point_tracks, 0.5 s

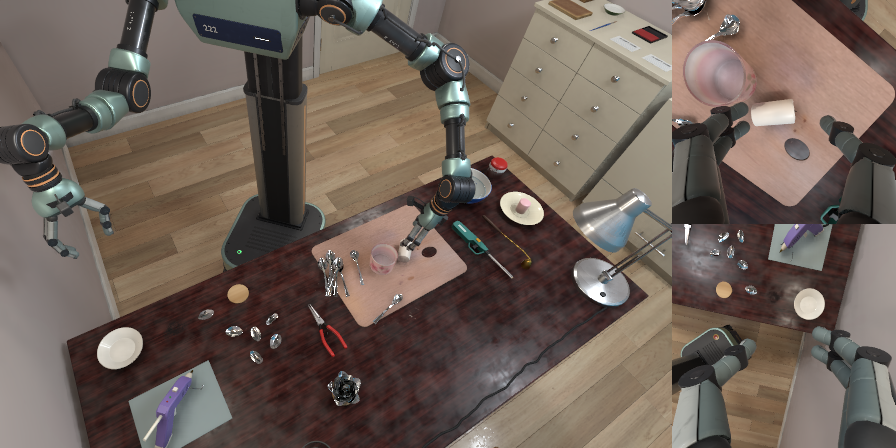R -537 34 892, 18 77 62, -70 54 -47, 62, tips 0 -40 146, 12 39 146, -12 39 146. L 229 29 1238, -34 51 79, 41 -68 61, 79, tips 0 49 146, 12 -47 147, -12 -47 147. Camera 1830, 7 -60 -80
0: (54.9, 194.1, 0.818)
1: (106.3, 228.4, 0.911)
2: (69.3, 249.6, 0.872)
3: (0.000, -0.040, 0.146)
4: (0.012, 0.039, 0.146)
5: (-0.012, 0.039, 0.146)
10: (432.0, 211.8, 1.143)
11: (415.5, 221.6, 1.269)
12: (405.9, 244.4, 1.208)
13: (0.000, 0.049, 0.146)
14: (0.012, -0.047, 0.147)
15: (-0.012, -0.047, 0.147)

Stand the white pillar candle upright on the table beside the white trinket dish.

0: (54.8, 194.0, 0.818)
1: (106.2, 228.3, 0.911)
2: (69.2, 249.5, 0.872)
3: (0.000, -0.040, 0.145)
10: (427.6, 209.7, 1.145)
11: (418.4, 227.5, 1.261)
12: (402.9, 240.3, 1.215)
13: (0.000, 0.042, 0.146)
14: (0.012, -0.033, 0.146)
15: (-0.012, -0.034, 0.146)
